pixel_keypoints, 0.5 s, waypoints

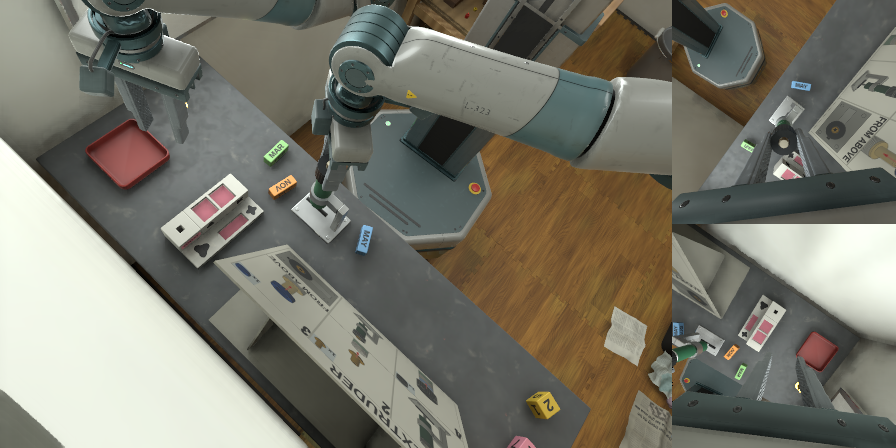R -252 -143 614, -18 36 92, -94 -34 -5, 44. L -10 -87 677, -18 36 92, 6 93 -35, 42. Camera 1543, 18 -36 -92

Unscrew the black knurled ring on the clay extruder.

R308268500 L507355499501436508484400491
